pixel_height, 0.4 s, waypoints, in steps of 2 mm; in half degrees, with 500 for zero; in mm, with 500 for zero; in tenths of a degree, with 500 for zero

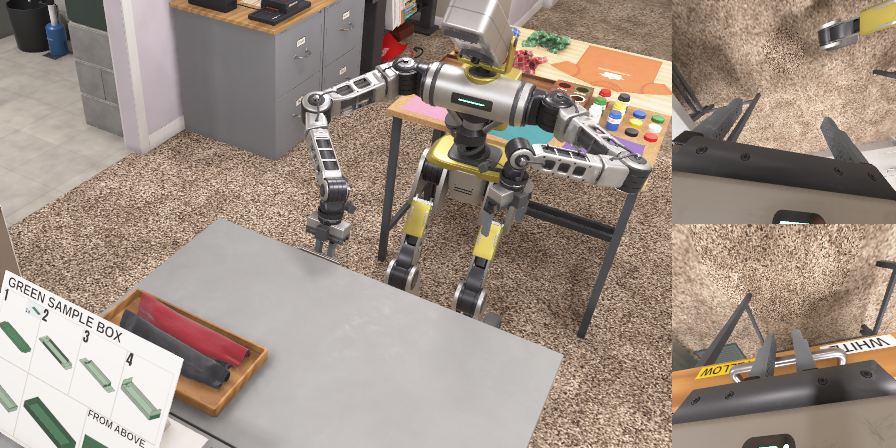R 24 1200 1463, -9 98 -15, 87 1 -48, 24. L 476 1026 1417, 0 100 0, 83 0 56, 110. Base. Camera 1952, 3 59 80, 100 -5 0

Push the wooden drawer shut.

R321260376500500500500 L502223463 B500500500
